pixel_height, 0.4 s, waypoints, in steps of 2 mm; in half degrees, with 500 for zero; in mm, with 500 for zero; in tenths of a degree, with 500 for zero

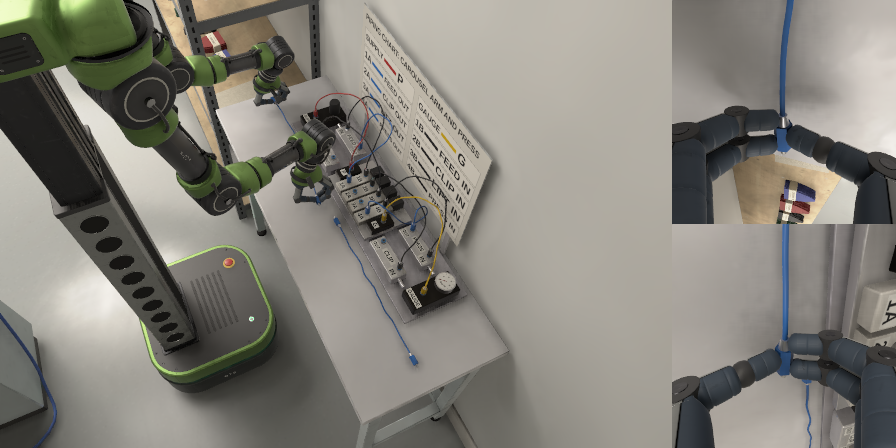R -49 1268 902, 26 96 -9, 90 -22 37, 5, tips 0 -11 128, 12 11 131, -12 11 131. L -208 1268 1318, 11 96 25, -88 21 -42, 5, tips 0 10 128, 12 -12 131, -12 -11 131. Base. Camera 2105, 0 84 54, 100 0 0

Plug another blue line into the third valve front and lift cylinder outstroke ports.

R317199420506504495495t500511494i500489494m500488493 L273100421498497494495t500490494i500512493m500512493 B500500500
